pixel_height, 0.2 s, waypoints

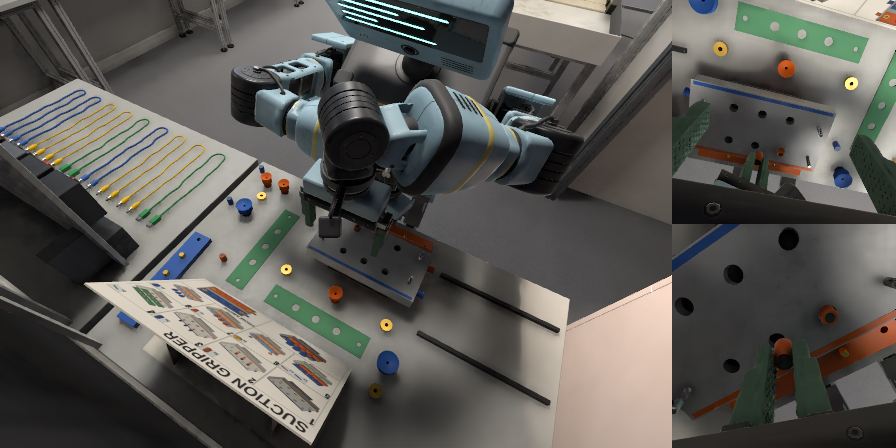R 113 594 421, -3 100 0, -69 -2 73, 14. L 25 421 281, 0 100 0, -88 0 47, 110. Base. Camera 729, 3 82 58, 100 -3 0

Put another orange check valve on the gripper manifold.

R378227123500502499493 L341232308
